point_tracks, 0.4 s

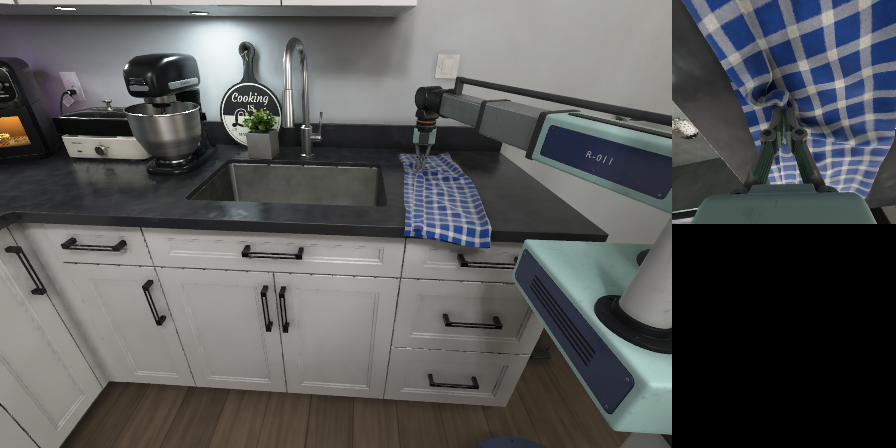R 304 -210 1123, 2 86 51, 96 13 -25, 2. Base. Camera 1314, 1 -87 -50
0: (424.0, 130.6, 1.063)
1: (416.6, 164.2, 1.126)
2: (423.0, 164.7, 1.121)
base: (0.000, 0.000, 0.000)

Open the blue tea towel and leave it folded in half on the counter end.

0: (425.4, 131.1, 1.062)
1: (417.0, 164.5, 1.127)
2: (424.0, 165.2, 1.120)
